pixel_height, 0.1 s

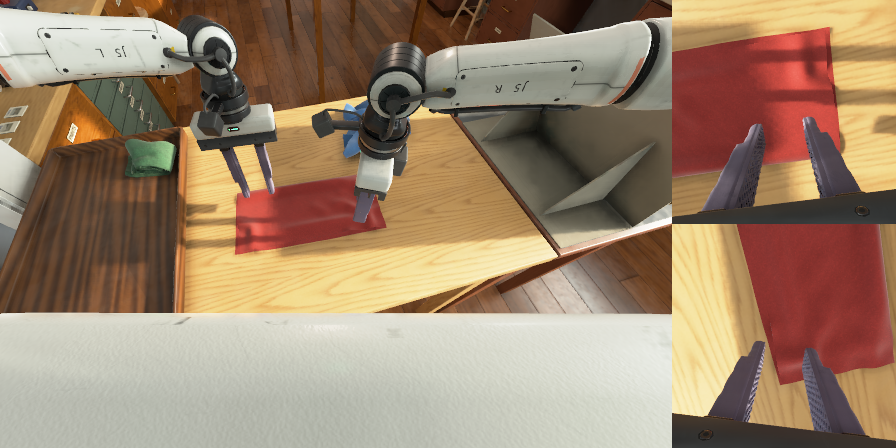R 51 429 289, -7 100 2, 17 -1 99, 40. L -166 434 339, 3 99 -16, -98 0 -19, 41. Base. Head 0 60. Camera 507, 0 87 50, 100 0 0

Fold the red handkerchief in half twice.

R353206076502530503500 L264182069496500499500 B500500500
